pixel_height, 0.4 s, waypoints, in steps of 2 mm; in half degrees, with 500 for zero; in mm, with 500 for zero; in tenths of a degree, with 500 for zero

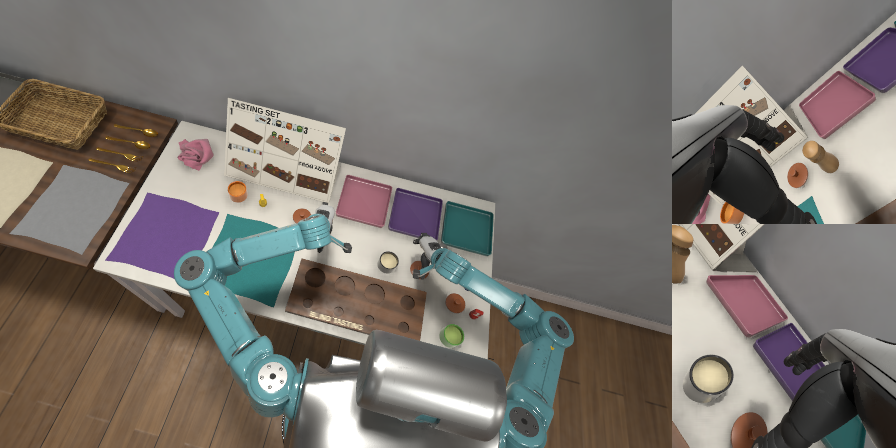R 372 1068 439, 0 100 -1, -3 1 100, 96, tips 15 -12 123, 21 106 124, 4 106 125. L 58 969 475, 0 100 0, -17 0 -99, 96, tips 15 12 123, 21 -106 124, 4 -106 125. Base. Camera 2051, 9 89 46, 100 -10 0

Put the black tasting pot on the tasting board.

R392252464501484501500t500501501i500498501m500498500 L323230541500500500500
